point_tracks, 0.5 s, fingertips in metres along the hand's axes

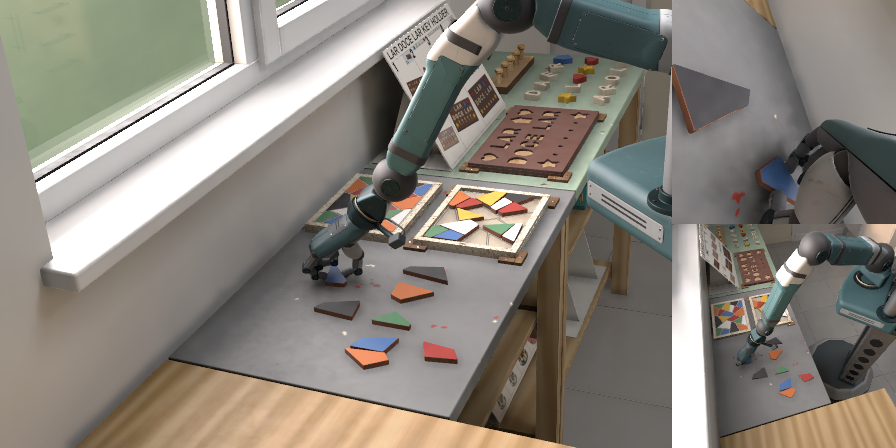R -2 98 1761, 5 73 68, -99 10 -4, 13, tips 17 27 106, 17 65 108, 6 44 66. Base. Camera 866, -8 -89 -44
0: (330.1, 228.8, 1.680)
1: (342.6, 276.4, 1.762)
2: (324.6, 278.3, 1.760)
3 thumb: (0.017, 0.027, 0.106)
4 index: (0.017, 0.065, 0.108)
5 middle: (0.006, 0.044, 0.066)
base: (0.000, 0.000, 0.000)

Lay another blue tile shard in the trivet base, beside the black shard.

0: (330.2, 231.3, 1.682)
1: (339.2, 279.1, 1.763)
2: (328.2, 280.2, 1.763)
3 thumb: (0.018, 0.032, 0.104)
4 index: (0.019, 0.059, 0.105)
5 middle: (0.006, 0.045, 0.065)
